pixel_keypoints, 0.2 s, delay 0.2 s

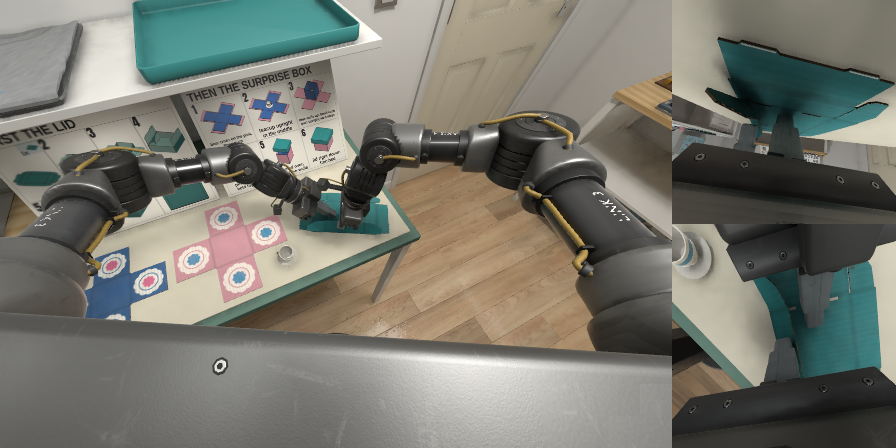R 15 1 701, -24 49 84, 6 -85 52, 0. L -14 -33 737, 72 39 58, 5 -86 51, 0. Base. Head 3 59. Camera 635, 0 -52 -85

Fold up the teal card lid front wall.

R518472449504513456504503457 L462458509494481509494489509 B500500500 E499500
